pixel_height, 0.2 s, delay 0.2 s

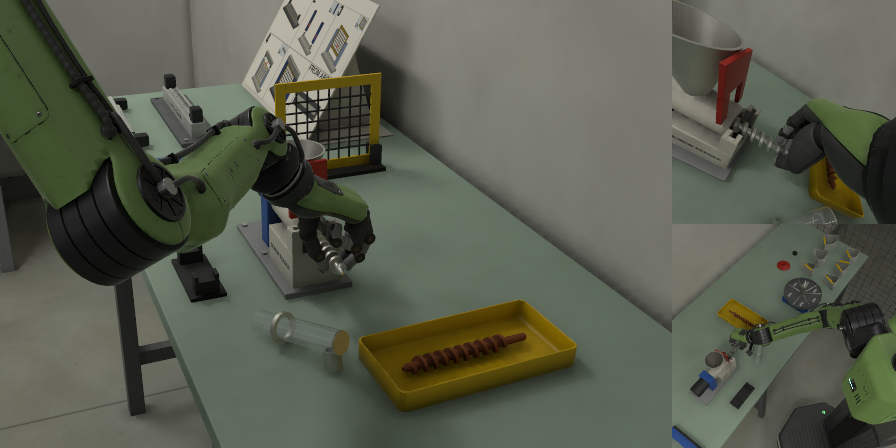R 5 534 973, 4 99 10, 92 -8 37, 15, tips 15 31 125, 24 61 126, 6 61 125, -10 42 56. Camera 615, 1 45 90, 100 -1 0

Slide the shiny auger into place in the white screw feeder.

R332253085496499500486t503525491i497486495m500489495r500499500
